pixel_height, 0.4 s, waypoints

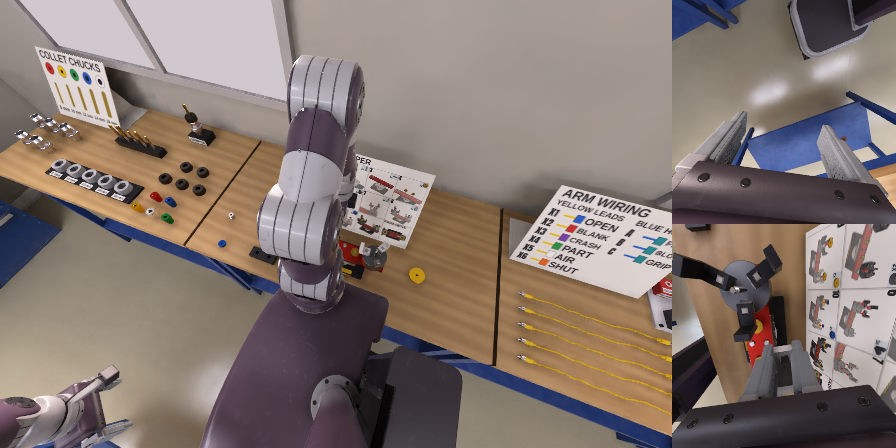R 12 668 407, -1 100 1, 25 -1 97, 21. L -496 685 -87, 0 100 0, 60 0 -80, 89. Base. Head -69 61. Camera 867, 0 87 49, 100 0 0

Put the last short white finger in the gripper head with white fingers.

R365238199498585500479 L116405182500500500500 B500500500
